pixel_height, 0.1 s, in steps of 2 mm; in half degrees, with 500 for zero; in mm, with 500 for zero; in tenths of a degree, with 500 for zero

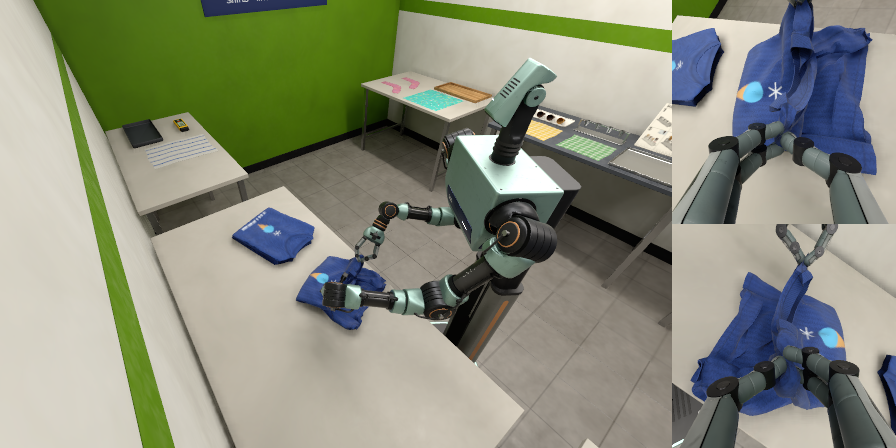R 102 964 859, -47 70 -53, -88 -34 33, 0, tips 0 -5 142, 12 7 144, -12 8 144. L -14 962 684, -3 81 59, 83 35 -44, 0, tips 0 5 141, 12 -8 145, -12 -6 144. Base. Camera 1895, 0 67 75, 100 0 0

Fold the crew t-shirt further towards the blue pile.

R360258467t500520488i500482492m500483492 L332293468t500480488i500519491m500517492 B500500500
